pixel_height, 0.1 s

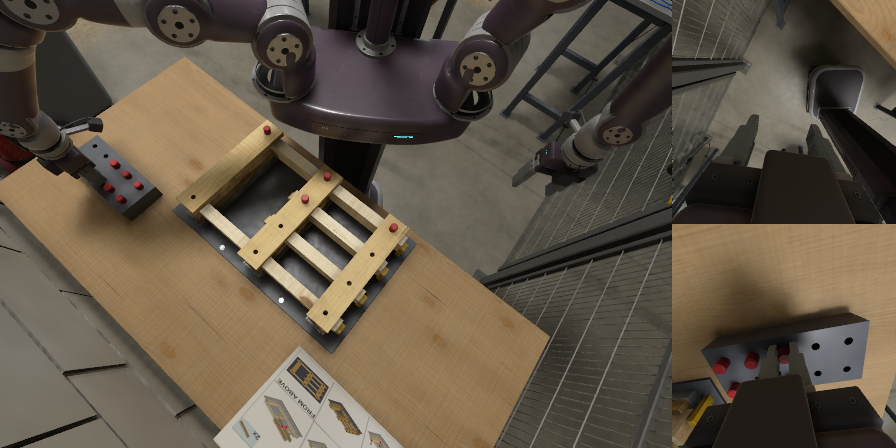R -542 708 376, 0 100 0, -77 0 64, 16. L 510 612 343, 0 100 0, -96 0 26, 69. Base. Camera 768, 7 93 35, 100 -7 0

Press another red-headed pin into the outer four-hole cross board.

R091173072500500500484 L533183156500500500500 B500500500
